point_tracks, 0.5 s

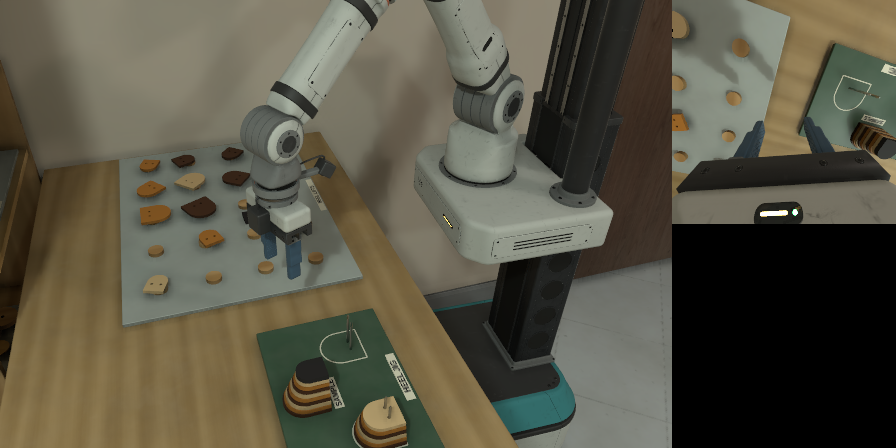R -87 59 958, 1 82 57, 62 44 -64, 56. Base. Camera 709, 0 -81 -58
0: (276.0, 196.6, 0.889)
1: (267.9, 248.3, 0.982)
2: (294.6, 271.1, 0.933)
base: (0.000, 0.000, 0.000)

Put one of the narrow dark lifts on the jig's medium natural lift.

0: (240.9, 158.8, 0.983)
1: (253.8, 206.4, 1.083)
2: (240.0, 230.5, 1.022)
